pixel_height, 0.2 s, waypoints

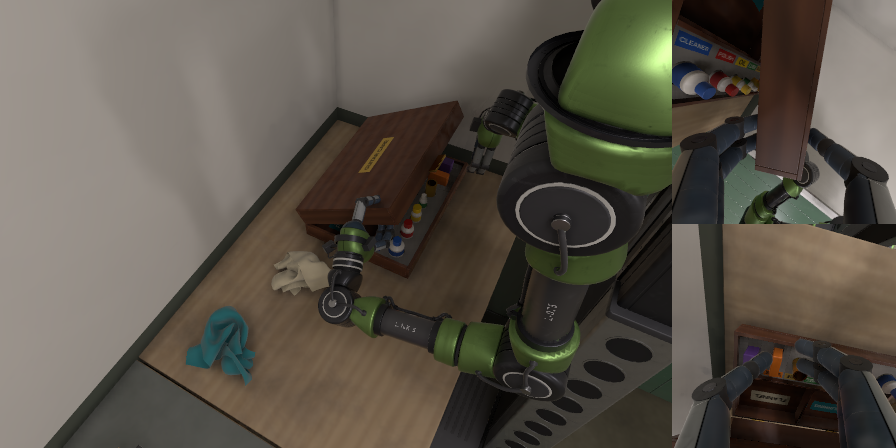R 320 840 838, -10 99 6, -20 4 -98, 25, tips 0 -21 145, 12 20 147, -12 21 147. L 69 790 638, 49 22 84, -35 -84 42, 45, tips 0 32 145, 12 -31 146, -12 -29 147. Base. Camera 983, -3 79 61, 100 3 0

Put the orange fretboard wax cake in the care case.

R475161142500500500499t500500500i500500500m500500500 L388230143512501522485t500490498i500511498m500508498 B500500500
